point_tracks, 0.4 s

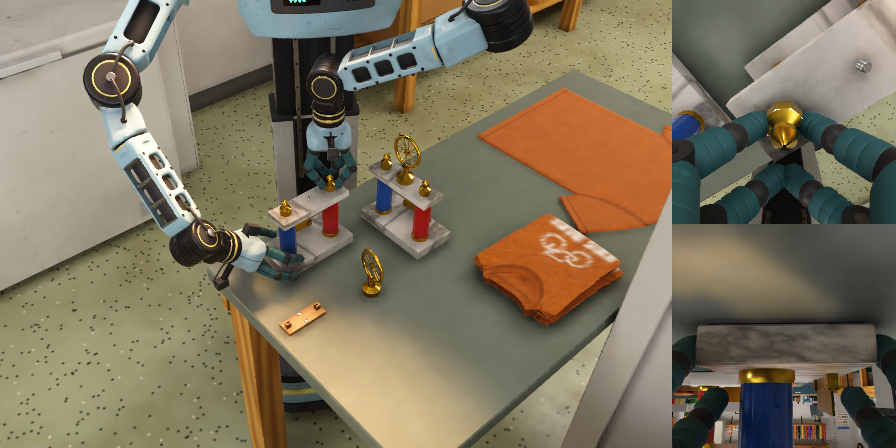R -112 59 1354, 60 12 79, -64 -51 57, 92, tips 19 -53 131, 19 55 130, -19 45 132, -19 -44 132. L -13 -93 1338, 0 74 68, -100 6 -6, 15, tips 18 16 130, 19 -15 130, -19 -5 131, -19 5 131. Base. Camera 985, 0 -74 -67
0: (235.6, 247.3, 1.259)
1: (295.9, 268.1, 1.322)
2: (262.4, 237.9, 1.386)
3: (0.019, -0.053, 0.131)
4: (0.019, 0.055, 0.130)
5: (-0.019, 0.045, 0.132)
6: (-0.019, -0.044, 0.132)
10: (327.8, 124.8, 1.257)
11: (319.7, 176.1, 1.337)
12: (337.2, 175.2, 1.339)
13: (0.018, 0.016, 0.130)
14: (0.019, -0.015, 0.130)
15: (-0.019, -0.005, 0.131)
16: (-0.019, 0.005, 0.131)
base: (0.000, 0.000, 0.000)

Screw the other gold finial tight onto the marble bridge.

0: (235.8, 247.3, 1.260)
1: (293.5, 265.7, 1.327)
2: (265.0, 240.0, 1.381)
3: (0.019, -0.029, 0.131)
4: (0.019, 0.017, 0.129)
5: (-0.019, 0.019, 0.129)
6: (-0.019, -0.018, 0.129)
10: (331.5, 124.0, 1.256)
11: (326.9, 174.2, 1.339)
12: (336.9, 176.0, 1.335)
13: (0.018, -0.002, 0.122)
14: (0.019, 0.013, 0.114)
15: (-0.019, 0.025, 0.110)
16: (-0.019, -0.024, 0.111)
